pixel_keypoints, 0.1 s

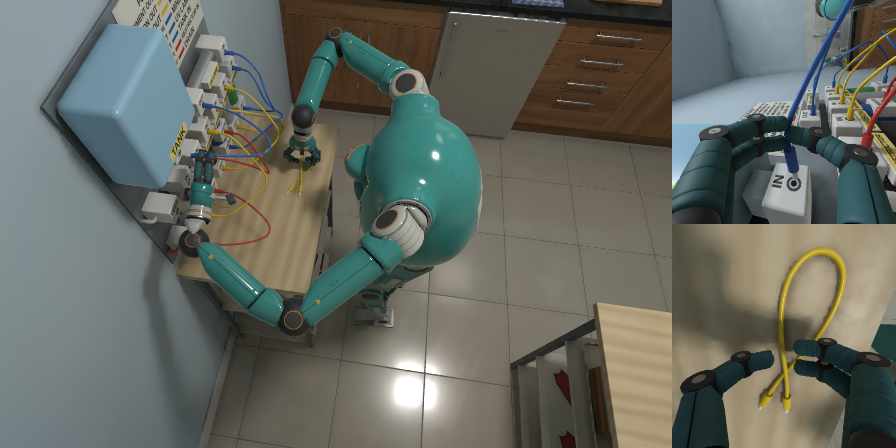R -121 -221 1526, -8 48 87, 100 5 7, 18, tips 0 -18 130, 12 17 130, -12 17 130. L -322 -181 1077, 8 -97 24, -17 23 96, 0, tips 0 11 130, 12 -4 131, -12 -5 132. Base. Camera 2109, 0 -48 -88

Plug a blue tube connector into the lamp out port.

R466375500458407500472408500t500499499i500500500m500500500 L364457501372393500371388500t500493496i500505497m500506497 B500500500
